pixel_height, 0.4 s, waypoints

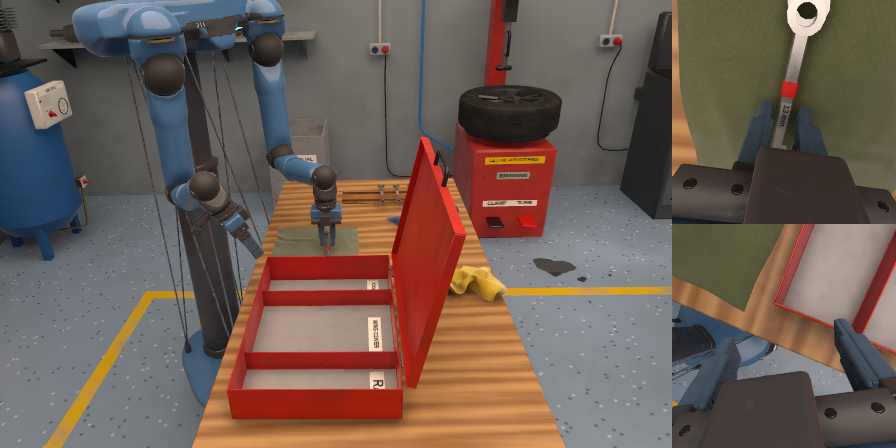R -266 690 1244, 39 90 22, 50 0 -87, 94. L -60 809 1465, 0 100 0, -100 0 6, 24. Base. Camera 834, -2 45 89, 100 4 0

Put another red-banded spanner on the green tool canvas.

R249244144 L327237035500500500496 B500500500
